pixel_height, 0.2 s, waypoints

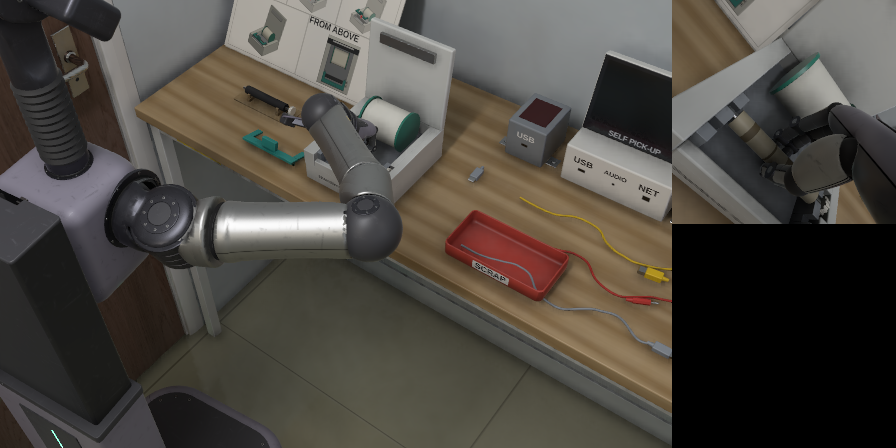R -11 1030 1110, 0 100 0, 62 0 78, 10, tips 12 28 104, 20 51 106, 4 51 105, -8 34 51. Base. Camera 1095, -3 74 68, 100 5 0

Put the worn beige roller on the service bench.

R355154074500500500490t503527487i497484494m500488494r500500499 B500500500
